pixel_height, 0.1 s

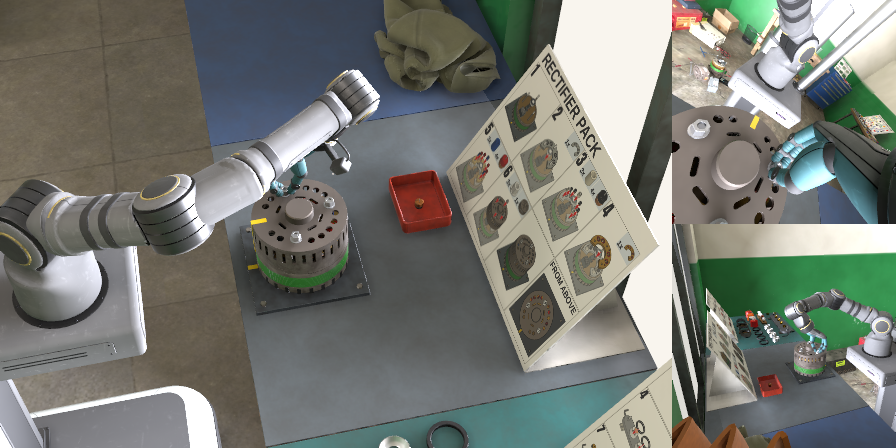R -104 1148 1049, 0 100 0, -99 0 10, 5, tips 13 30 104, 20 47 104, 6 49 105. Base. Camera 1279, -2 76 65, 100 2 0

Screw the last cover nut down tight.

R284187132500526500495t502521490i498492496m498490495 B500500500
